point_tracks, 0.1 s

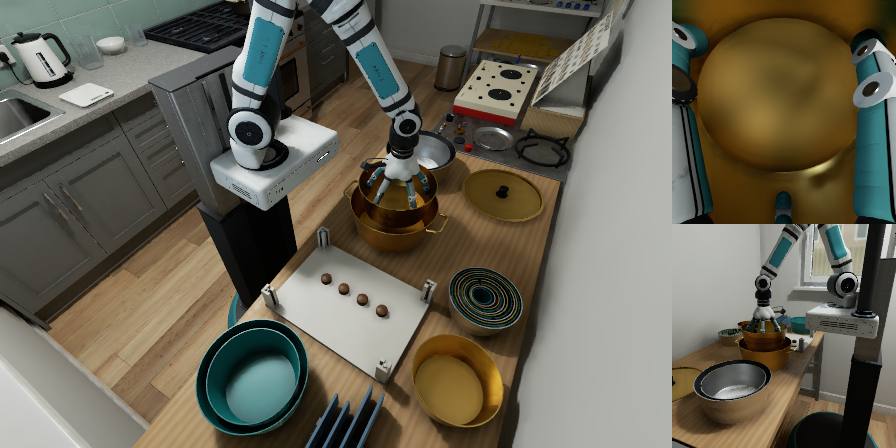R 181 -89 1011, 3 67 74, 73 -52 44, 158, tips 0 -95 141, 87 -29 147, 54 73 147, -54 73 146, -88 -29 146. Base. Camera 835, -3 -67 -74
0: (399.7, 160.9, 0.922)
1: (375.4, 208.3, 0.971)
2: (414.0, 179.4, 1.050)
3: (0.000, -0.095, 0.141)
4: (0.087, -0.029, 0.147)
5: (0.054, 0.073, 0.147)
6: (-0.054, 0.073, 0.146)
7: (-0.088, -0.029, 0.146)
base: (0.000, 0.000, 0.000)

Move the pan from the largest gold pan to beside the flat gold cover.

0: (414.1, 152.5, 0.890)
1: (388.1, 201.9, 0.939)
2: (426.8, 172.7, 1.019)
3: (0.000, -0.118, 0.126)
4: (0.121, -0.039, 0.120)
5: (0.074, 0.103, 0.120)
6: (-0.074, 0.103, 0.121)
7: (-0.120, -0.040, 0.121)
